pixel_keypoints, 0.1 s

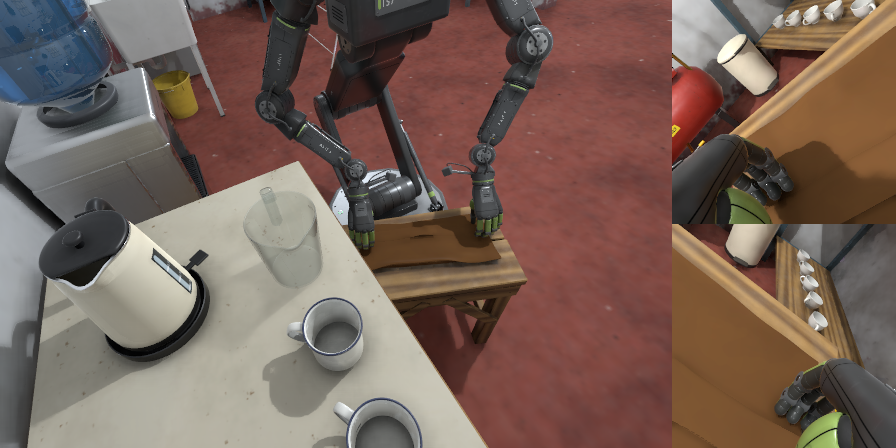R 102 44 1104, 12 65 75, 5 76 -65, 35, tips 15 22 124, 21 72 125, 4 72 125, -13 72 122, -28 74 109. L 435 9 1083, 12 65 75, -5 -75 66, 35, tips 15 -22 124, 21 -72 125, 4 -72 125, -13 -72 121, -28 -74 109. Camera 1375, -12 -64 -76

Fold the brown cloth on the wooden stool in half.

R529481496530511494532527499t500500500i500500500m500500500r500501500l500500500 L646463496635492499642515493t500501500i500499500m500499499r500500500l500500500
